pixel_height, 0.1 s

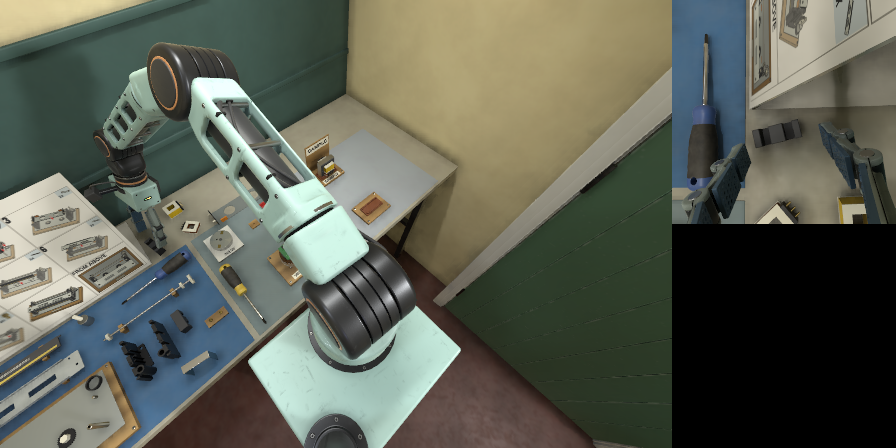R -524 687 389, -20 94 -28, -83 -1 56, 78. Base. Camera 744, 0 85 52, 100 0 0

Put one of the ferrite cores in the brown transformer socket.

R150235054499502499500 B500500500
